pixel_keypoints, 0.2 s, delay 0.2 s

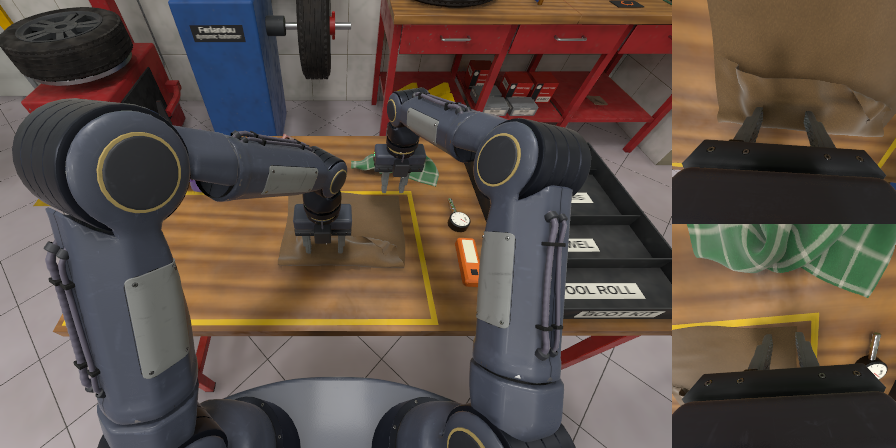R 145 -93 797, 0 61 79, 100 0 0, 33. L -25 51 694, 0 61 79, 100 0 0, 59. Base. Head 0 52. Camera 615, 0 -61 -79

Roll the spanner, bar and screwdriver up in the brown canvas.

R563389505 L483459478505515481466516481 B500500500
